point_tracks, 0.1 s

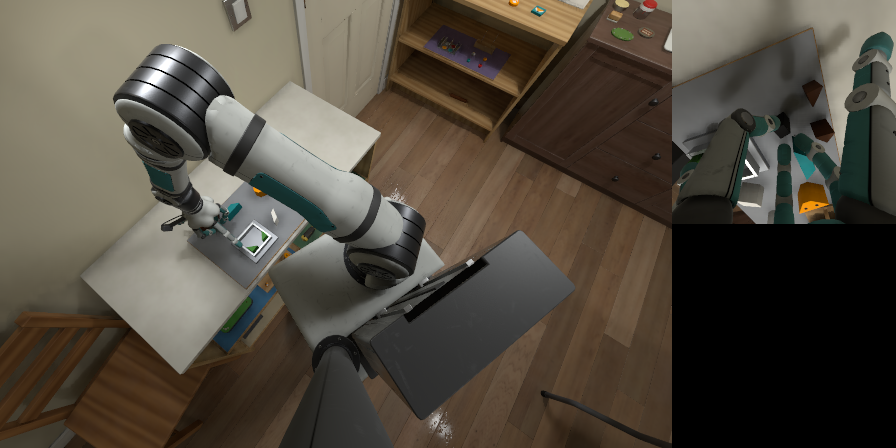R -399 2 891, 0 36 93, 34 -88 34, 27, tips 0 -22 146, 110 -35 132, 13 17 147, -12 18 146, -113 -37 129. Camera 895, 0 -36 -93
0: (197.2, 208.9, 0.779)
1: (211.1, 230.0, 0.883)
2: (218.1, 217.5, 0.899)
3: (0.000, -0.022, 0.146)
4: (0.110, -0.035, 0.132)
5: (0.013, 0.017, 0.147)
6: (-0.012, 0.018, 0.146)
7: (-0.113, -0.037, 0.129)

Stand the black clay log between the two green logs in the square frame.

0: (199.2, 210.8, 0.789)
1: (212.7, 231.4, 0.894)
2: (219.6, 219.1, 0.909)
4: (0.113, -0.036, 0.129)
5: (0.013, 0.018, 0.147)
6: (-0.012, 0.017, 0.146)
7: (-0.112, -0.036, 0.130)
